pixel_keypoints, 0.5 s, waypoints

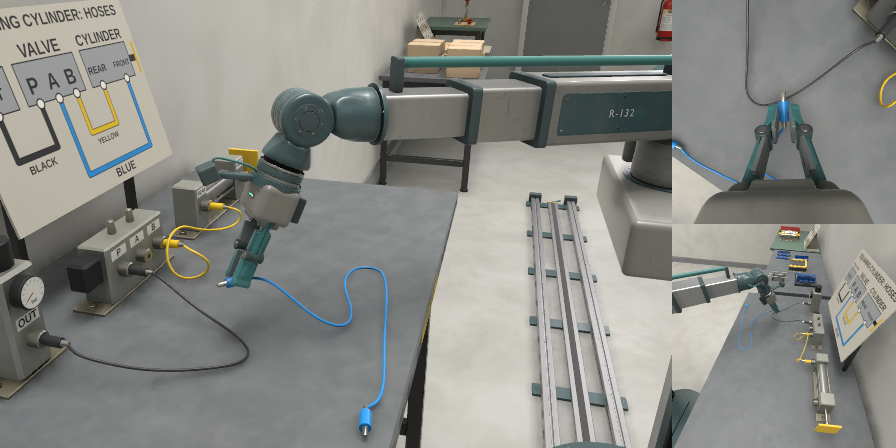R -131 67 845, -38 91 19, -43 -35 83, 13. Camera 490, 0 -92 -39

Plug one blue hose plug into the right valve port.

R382436590354536624358528612
